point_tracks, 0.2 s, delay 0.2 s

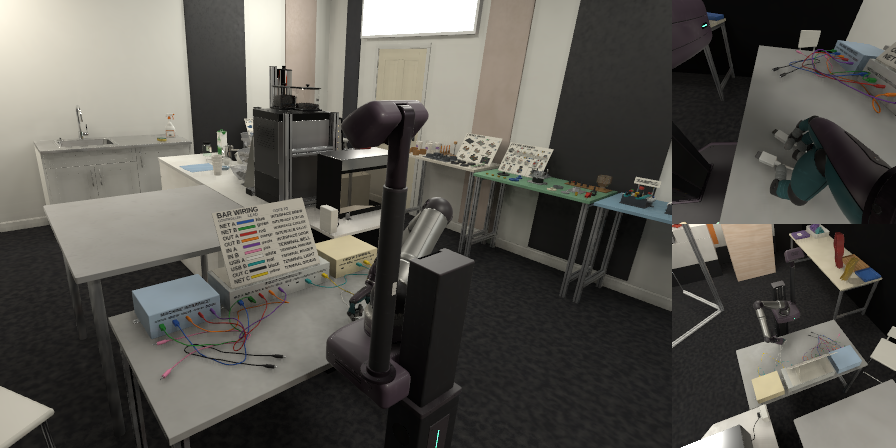R 98 363 1561, 9 99 -13, -96 5 -27, 14, tips 17 27 106, 17 67 108, 6 44 74, -10 40 66, -21 39 60. Base. Camera 901, 4 -94 -34
0: (358.5, 288.5, 1.576)
1: (365.9, 320.7, 1.566)
2: (357.3, 321.8, 1.557)
3: (0.017, 0.027, 0.106)
4: (0.017, 0.067, 0.108)
5: (0.006, 0.044, 0.074)
6: (-0.010, 0.040, 0.066)
7: (-0.021, 0.039, 0.060)
base: (0.000, 0.000, 0.000)

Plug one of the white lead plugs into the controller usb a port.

0: (360.6, 296.5, 1.555)
1: (367.3, 329.4, 1.544)
2: (358.7, 330.3, 1.536)
4: (0.017, 0.066, 0.108)
base: (0.000, 0.000, 0.001)
